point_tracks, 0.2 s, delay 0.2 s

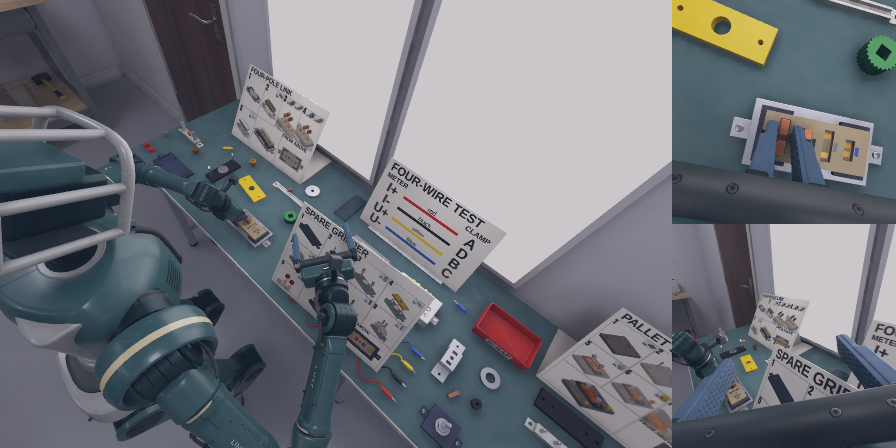R -35 25 747, -18 -77 61, 98 -20 3, 110. L -328 -32 1107, 23 26 94, 73 59 -34, 16. Base. Camera 953, 9 -58 -81
0: (328.6, 278.2, 0.674)
1: (292.8, 239.2, 0.745)
2: (347.0, 227.8, 0.749)
10: (221.3, 203.0, 0.994)
11: (244.2, 216.9, 1.101)
12: (237.7, 210.9, 1.113)
base: (0.000, 0.000, 0.000)

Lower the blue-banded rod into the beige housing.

10: (224.2, 192.0, 0.972)
11: (246.4, 207.7, 1.079)
12: (239.8, 201.8, 1.091)
